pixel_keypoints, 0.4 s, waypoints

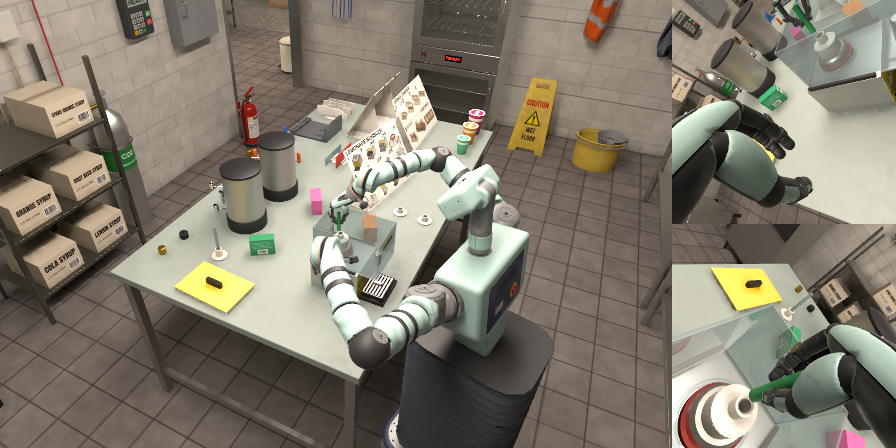R 11 -10 1702, 1 80 60, -98 -12 17, 6, tips 13 30 104, 18 49 105, 3 49 105. L -44 151 1424, 0 79 61, 34 58 -74, 30, tips 12 -18 104, 18 -61 105, 3 -61 105. Base. Camera 1314, 0 -79 -61

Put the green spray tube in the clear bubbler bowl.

R502451501505494501500494500t500506499i499498500m500496498 L483529501487582503482568498t500500500i501500500m500500500 B500500500
